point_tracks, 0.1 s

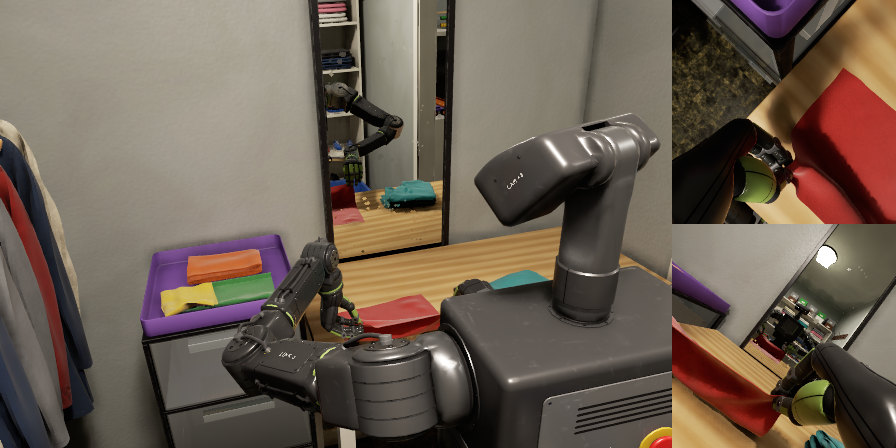R 288 201 1241, -29 42 86, -37 -88 30, 0, tips 14 41 125, 21 50 125, 4 50 127, -13 47 122, -28 49 109. L 53 232 1202, 78 49 39, 62 -70 -36, 0, tips 15 -48 121, 23 -54 125, 5 -51 126, -13 -47 122, -27 -49 109. Base. Camera 1580, -6 -92 -40
0: (479.9, 290.6, 1.138)
1: (455.5, 309.6, 1.238)
2: (451.8, 302.0, 1.244)
3: (0.014, 0.041, 0.125)
4: (0.021, 0.050, 0.125)
5: (0.004, 0.050, 0.127)
6: (-0.013, 0.047, 0.122)
7: (-0.028, 0.049, 0.109)
10: (317.0, 299.9, 1.156)
11: (360.3, 319.2, 1.199)
12: (354.9, 324.6, 1.206)
13: (0.015, -0.048, 0.121)
14: (0.023, -0.054, 0.125)
15: (0.005, -0.051, 0.126)
16: (-0.013, -0.047, 0.122)
17: (-0.027, -0.049, 0.109)
base: (0.000, 0.000, 0.000)

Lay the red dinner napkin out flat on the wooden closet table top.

0: (483.3, 302.3, 1.127)
1: (458.1, 320.3, 1.228)
2: (454.5, 312.5, 1.234)
3: (0.017, 0.061, 0.117)
4: (0.020, 0.038, 0.120)
5: (0.005, 0.043, 0.123)
10: (319.1, 310.5, 1.145)
11: (362.0, 330.6, 1.188)
12: (356.4, 336.1, 1.195)
13: (0.020, -0.073, 0.107)
14: (0.020, -0.036, 0.117)
15: (0.005, -0.041, 0.120)
17: (-0.027, -0.050, 0.109)
